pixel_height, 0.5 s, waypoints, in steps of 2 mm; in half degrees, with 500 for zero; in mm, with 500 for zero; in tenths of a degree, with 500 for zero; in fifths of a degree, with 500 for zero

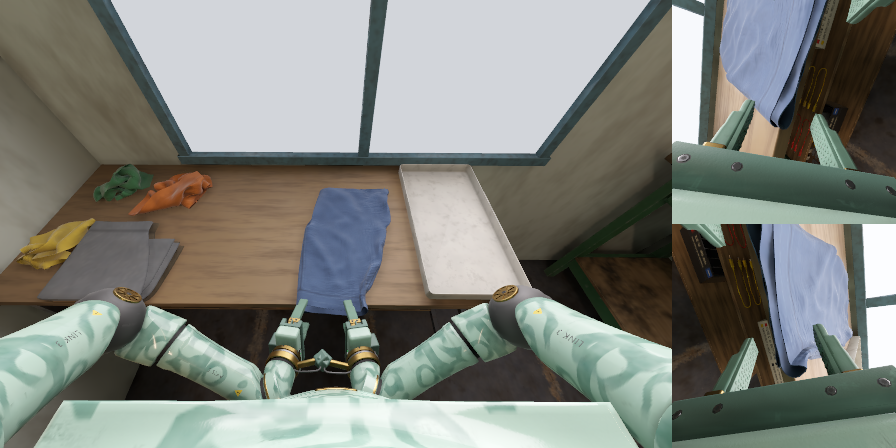R 31 650 207, -17 48 86, 0 -87 49, 65. L -83 649 209, 17 49 85, 0 87 -50, 66. Base. Head 0 52. Camera 1453, 0 79 62, 100 0 0

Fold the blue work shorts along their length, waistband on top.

R345304400500500500496 L303303401500500500496
